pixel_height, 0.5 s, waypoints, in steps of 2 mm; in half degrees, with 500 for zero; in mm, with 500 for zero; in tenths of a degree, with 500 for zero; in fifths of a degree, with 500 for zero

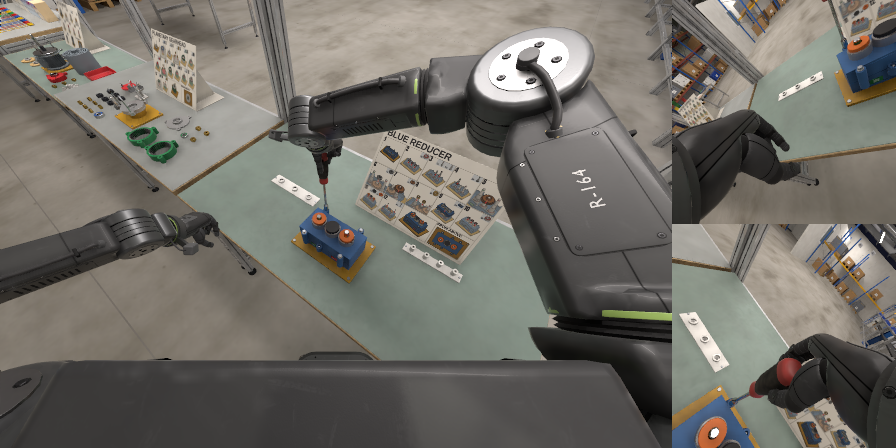R -32 405 464, 0 100 0, 31 0 95, 24, tips 12 21 104, 21 57 106, 5 57 105, -8 35 47, -18 35 43. L -321 509 296, 0 100 0, -17 0 -99, 10, tips 13 -24 105, 13 -56 106, 5 -37 62, -9 -34 55, -18 -33 50. Base. Head 0 56. Camera 1551, 0 83 56, 100 0 0

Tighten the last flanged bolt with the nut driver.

R322163573500442500511t500494500i500506500m500506500r500499503l500499501 L212238521500500500499t500501500i500500500m500501499r500500500l500500500 B500500501 E499500
